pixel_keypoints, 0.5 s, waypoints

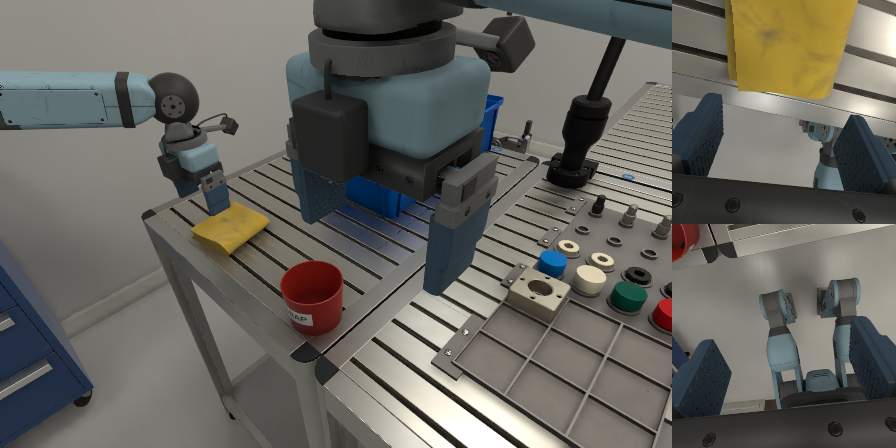R 28 1 251, 6 81 59, 71 38 -60, 94. L -237 -50 687, 6 80 59, 76 35 -55, 88. Camera 456, -6 -81 -59

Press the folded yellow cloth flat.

R544194500 L314359435356476438323446443
